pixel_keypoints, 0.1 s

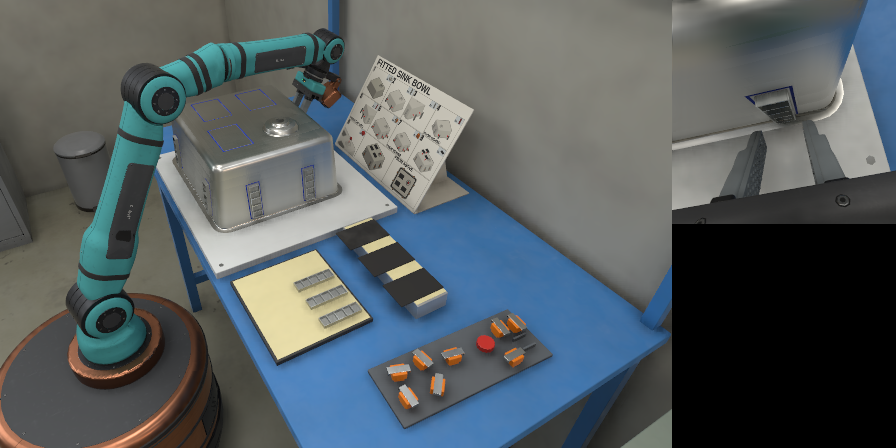R -125 -340 1563, -44 83 34, -50 -54 67, 36. Base. Camera 794, 0 -78 -63

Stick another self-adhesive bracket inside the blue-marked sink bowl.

R476278496464339494455327498 B500500500
